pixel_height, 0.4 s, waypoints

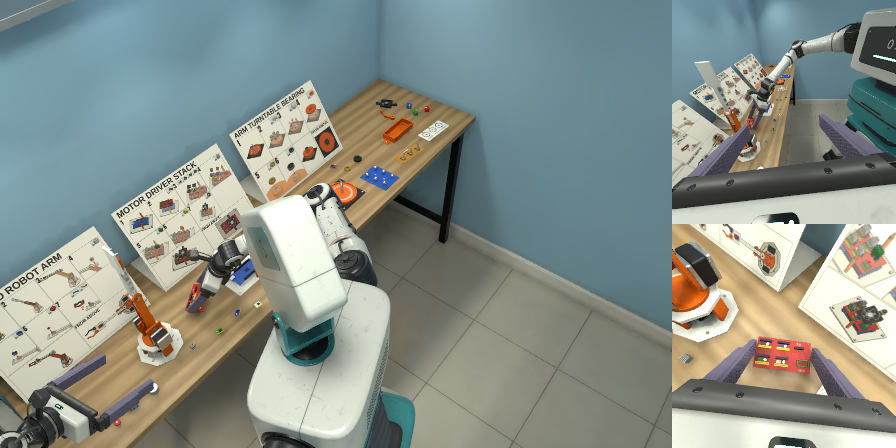R -494 1377 1022, -57 82 5, 10 0 100, 101. L -496 1045 573, 45 41 79, 88 -4 -48, 128. Base. Camera 1403, -3 72 69, 100 4 0

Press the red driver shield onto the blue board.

R193288058500500500490 L122373359
